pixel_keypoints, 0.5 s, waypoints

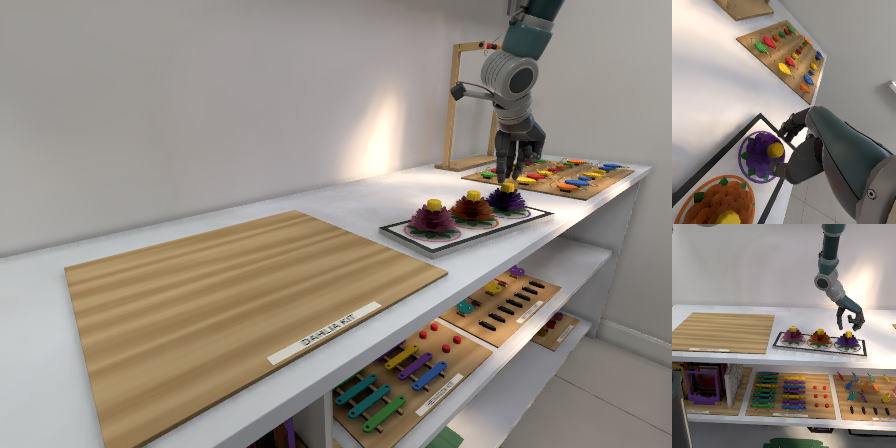R 367 -107 747, 1 94 34, 72 -24 65, 38, tips 15 20 124, 24 73 126, 6 73 125, -10 40 66, -22 39 60. Base. Camera 261, -2 -94 -35

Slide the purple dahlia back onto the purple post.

R679341505666430507675424502t500501499i500500500m500501499r500500500l500500500 B500500500
